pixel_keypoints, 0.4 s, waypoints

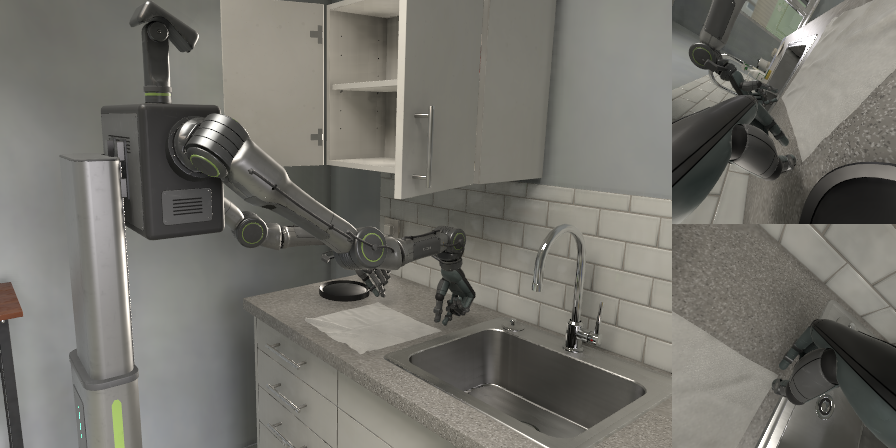R 315 280 1583, -36 93 -8, 73 33 60, 8, tips 18 37 148, 18 75 149, 7 52 88, -12 49 76, -25 47 70. L 146 232 1802, 44 88 16, -46 7 89, 7, tips 18 -38 148, 18 -74 149, 8 -52 88, -12 -48 78, -26 -47 71. Camera 1530, 0 -98 -20

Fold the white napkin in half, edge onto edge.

R616554486601612492605613490t500500500i500499500m500500500r500499502l500500501 L527527494536577490542577486t500500500i500500500m500500500r500500501l500500500
